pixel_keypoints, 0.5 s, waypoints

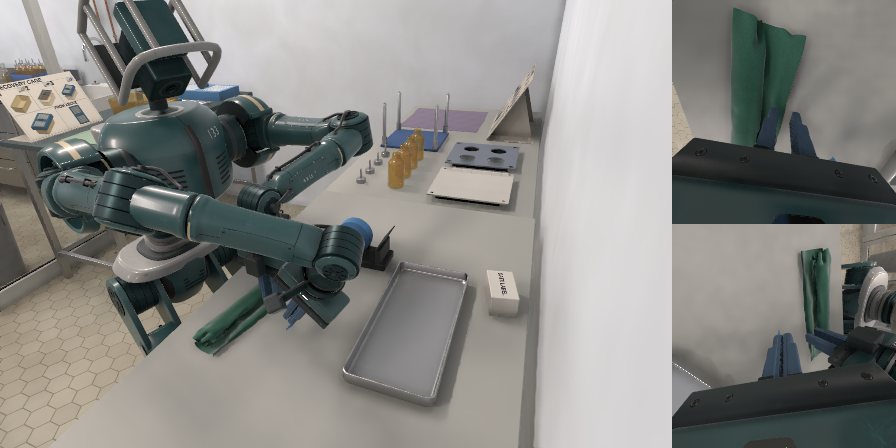R -75 155 743, -38 55 74, -73 -67 13, 2. L -126 146 866, 5 88 47, 85 21 -49, 18. Base. Camera 1440, -5 -88 -48

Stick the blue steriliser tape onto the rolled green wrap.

R480586500461642500450625500 L427535498443615500428607500
